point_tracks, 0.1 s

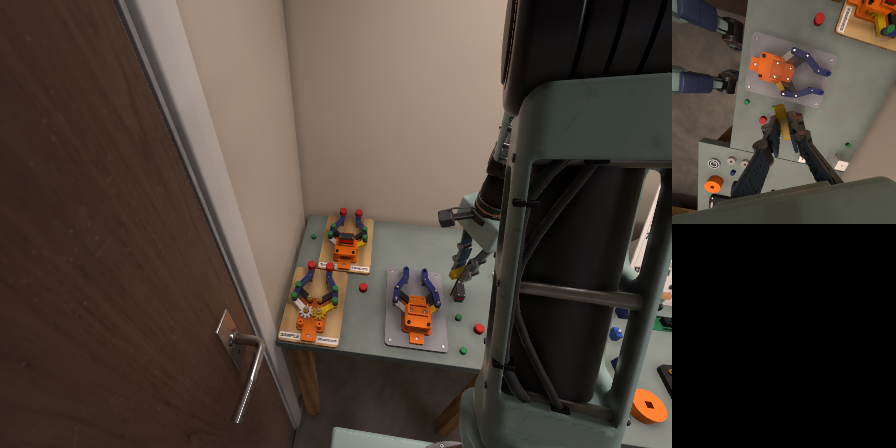R 271 97 688, 0 69 72, -37 -67 64, 14. Base. Camera 1537, 0 -69 -73
0: (480.8, 230.9, 0.601)
1: (467.4, 275.0, 0.677)
2: (457.3, 262.6, 0.699)
base: (0.000, 0.000, 0.000)

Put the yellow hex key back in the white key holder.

0: (483.7, 227.7, 0.607)
1: (468.5, 268.9, 0.688)
2: (461.5, 262.4, 0.699)
